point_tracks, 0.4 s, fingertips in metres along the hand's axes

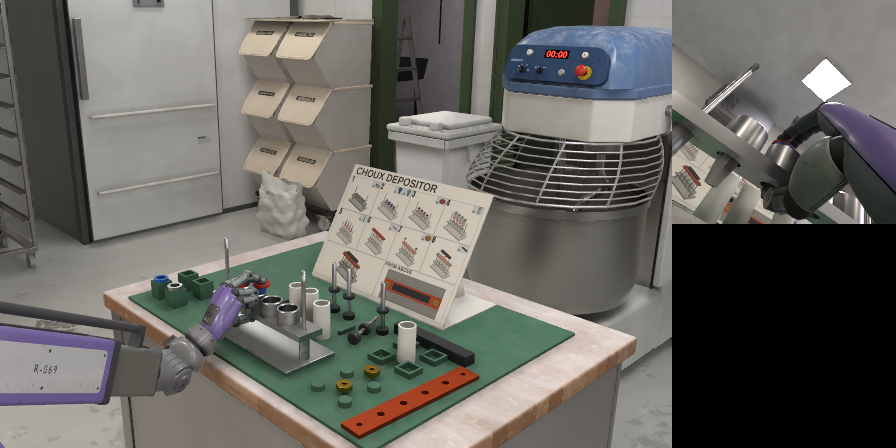R -158 145 1394, 74 -7 67, 10 -97 -21, 51, tips 15 16 122, 24 82 123, 7 82 123, -8 31 78, -18 32 71. Base. Camera 1550, 0 -95 -30
0: (204.7, 304.3, 1.313)
1: (254.9, 311.8, 1.401)
2: (257.5, 278.3, 1.386)
3 thumb: (0.015, 0.016, 0.122)
4 index: (0.024, 0.082, 0.123)
5 middle: (0.007, 0.082, 0.123)
6 ring: (-0.008, 0.031, 0.078)
7 little: (-0.018, 0.032, 0.071)
base: (0.000, 0.000, 0.000)

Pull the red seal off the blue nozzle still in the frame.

0: (205.4, 306.7, 1.316)
1: (255.3, 316.2, 1.405)
2: (258.2, 278.3, 1.388)
3 thumb: (0.015, 0.011, 0.122)
4 index: (0.024, 0.086, 0.123)
5 middle: (0.006, 0.086, 0.123)
6 ring: (-0.009, 0.031, 0.078)
